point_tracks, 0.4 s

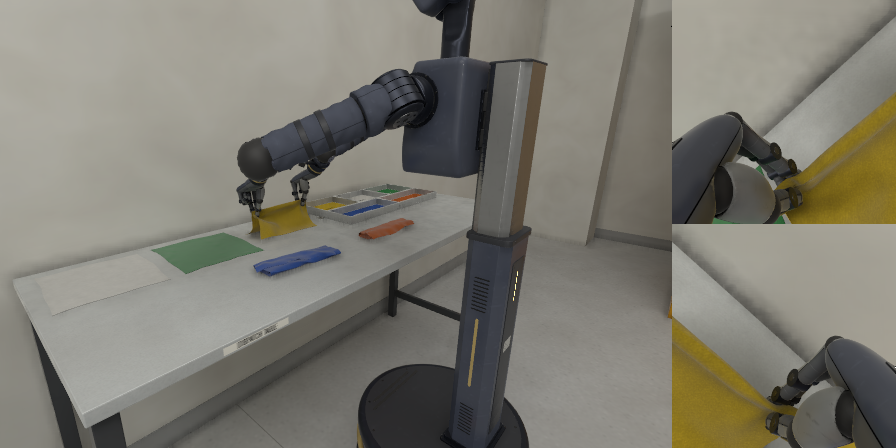R -136 -83 1413, -3 95 31, -81 -20 55, 0, tips 15 36 125, 23 49 125, 8 50 126, -10 43 56, -22 42 51. L -274 -40 1276, -2 95 31, 62 26 -74, 0, tips 15 -36 126, 24 -51 126, 9 -51 127, -10 -43 56, -22 -41 51. Base. Camera 1211, 0 -96 -29
0: (299.1, 169.5, 1.377)
1: (301.0, 201.5, 1.408)
2: (297.0, 200.6, 1.419)
3: (0.015, 0.036, 0.125)
4: (0.023, 0.049, 0.125)
5: (0.008, 0.050, 0.126)
6: (-0.010, 0.043, 0.056)
7: (-0.022, 0.042, 0.051)
10: (253.0, 176.5, 1.239)
11: (256.1, 212.0, 1.269)
12: (253.4, 210.6, 1.284)
13: (0.015, -0.036, 0.126)
14: (0.024, -0.051, 0.126)
15: (0.009, -0.051, 0.127)
16: (-0.010, -0.043, 0.056)
17: (-0.022, -0.041, 0.051)
base: (0.000, 0.000, 0.000)

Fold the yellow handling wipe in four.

0: (297.7, 162.4, 1.371)
1: (299.8, 194.7, 1.402)
2: (295.6, 193.9, 1.412)
3: (0.017, 0.056, 0.118)
4: (0.021, 0.040, 0.121)
5: (0.006, 0.039, 0.120)
6: (-0.011, 0.043, 0.056)
10: (253.0, 168.9, 1.226)
11: (256.2, 204.9, 1.256)
12: (253.2, 203.6, 1.270)
13: (0.017, -0.058, 0.118)
14: (0.022, -0.041, 0.122)
15: (0.005, -0.039, 0.121)
16: (-0.011, -0.043, 0.056)
17: (-0.021, -0.041, 0.051)
